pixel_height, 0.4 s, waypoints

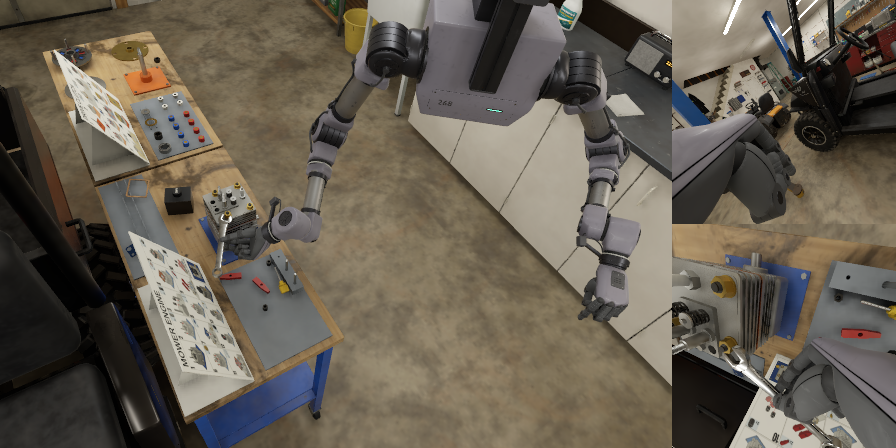R -222 1098 780, -99 3 -10, 2 99 10, 0, tips 16 41 123, 21 53 124, 5 51 125, -12 42 57, -28 40 51. L 706 986 529, -18 94 -30, 21 34 92, 0, tips 21 -44 80, 20 -47 125, 5 -44 74, -11 -40 66, -27 -37 60. Base. Camera 1256, 7 78 62, 100 -9 0

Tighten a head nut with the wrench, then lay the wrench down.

R224239160500500500500t500504499i500499500m500497499r500500500l500500500 L583315270t500499500i500500500m500500500r500500500l500500500 B500500500
